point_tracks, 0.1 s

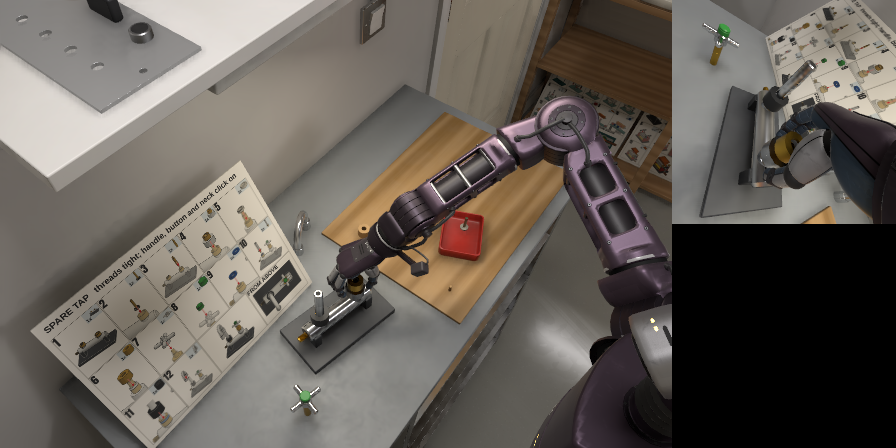R 36 117 1012, 1 61 80, -98 17 -11, 38, tips 12 14 105, 20 64 106, 5 65 105, -8 34 56, -18 33 50. Base. Camera 965, -1 -61 -79
0: (355.7, 249.3, 0.917)
1: (369.7, 283.4, 1.016)
2: (339.1, 289.0, 1.009)
3: (0.012, 0.014, 0.105)
4: (0.020, 0.064, 0.106)
5: (0.005, 0.065, 0.105)
6: (-0.008, 0.034, 0.056)
7: (-0.018, 0.033, 0.050)
base: (0.000, 0.000, 0.000)

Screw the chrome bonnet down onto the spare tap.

0: (355.5, 249.4, 0.917)
1: (363.9, 285.0, 1.014)
2: (344.8, 287.7, 1.011)
3: (0.013, 0.021, 0.104)
4: (0.020, 0.057, 0.105)
5: (0.005, 0.058, 0.105)
6: (-0.008, 0.033, 0.056)
7: (-0.017, 0.033, 0.051)
